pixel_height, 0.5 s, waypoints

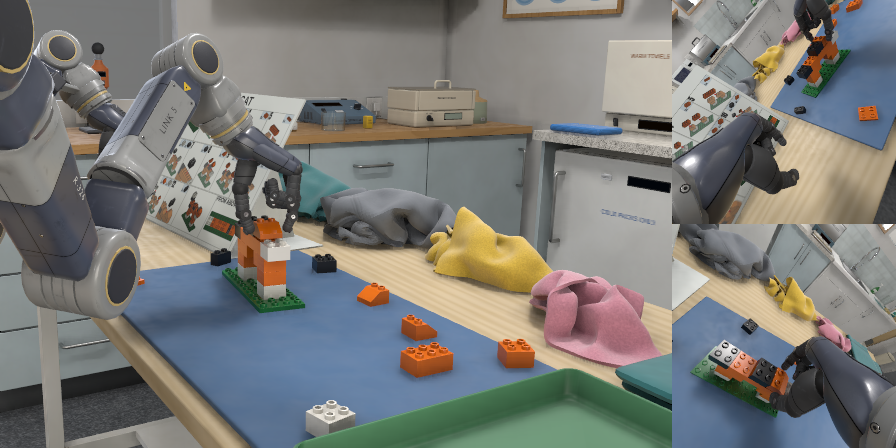R -88 225 1014, -1 100 0, 92 2 39, 24, tips 15 20 124, 15 74 126, 6 44 72, -10 40 62, -22 40 56. L -329 216 1221, 1 100 0, -100 1 0, 25, tips 15 -19 124, 15 -75 125, 6 -44 74, -10 -40 66, -21 -39 59. Base. Camera 338, 0 22 98, 100 -2 0

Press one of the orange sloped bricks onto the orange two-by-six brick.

R266208134t500500500i500499500m500500503r500500504l500500502 L130187122500500500499t501500500i500500500m500500500r500500500l500500500 B500500500
